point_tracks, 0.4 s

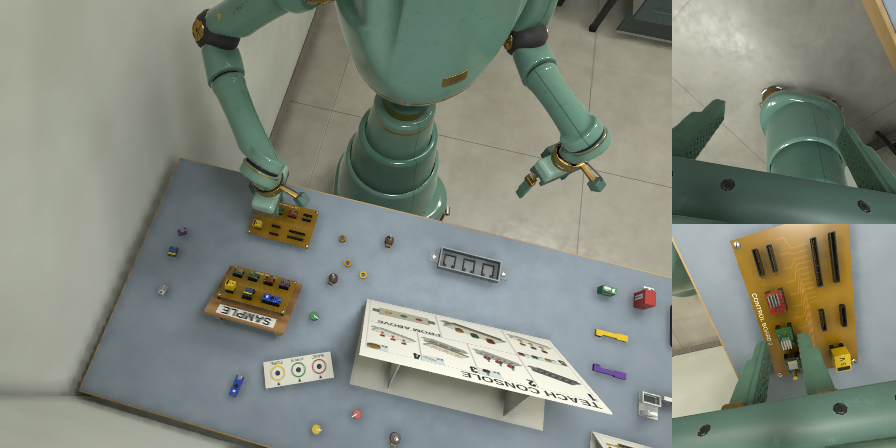R -143 -47 1112, 1 33 95, -28 91 -31, 28. L 502 -99 1127, 0 35 94, -91 38 -15, 110. Base. Camera 1896, 0 -35 -94
0: (268.3, 183.2, 0.999)
1: (278.5, 194.7, 1.119)
2: (272.2, 212.6, 1.105)
10: (564.1, 158.5, 1.015)
11: (518.3, 192.3, 1.117)
12: (563.6, 172.6, 1.136)
base: (0.000, 0.000, 0.000)

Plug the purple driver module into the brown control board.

0: (260.3, 180.4, 0.976)
1: (273.9, 193.1, 1.096)
2: (263.2, 209.7, 1.083)
10: (564.2, 158.5, 1.015)
11: (518.4, 192.3, 1.117)
12: (563.7, 172.7, 1.136)
